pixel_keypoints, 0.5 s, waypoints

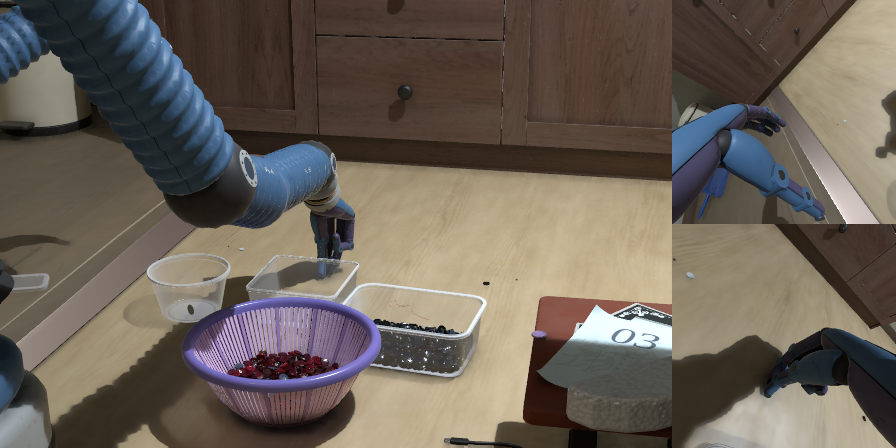R -19 78 2004, -3 95 31, 44 -26 86, 6, tips 14 25 144, 21 46 141, 7 46 140, -9 32 71. L -346 -204 1935, 2 94 34, -28 33 -90, 116, tips 15 27 139, 23 -111 142, 6 -111 142, -11 -112 137. Camera 781, -2 -94 -35

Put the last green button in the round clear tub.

R485473491483570498492558499t501501500i502500500m498503501r500500500 L294219500282337500317309500
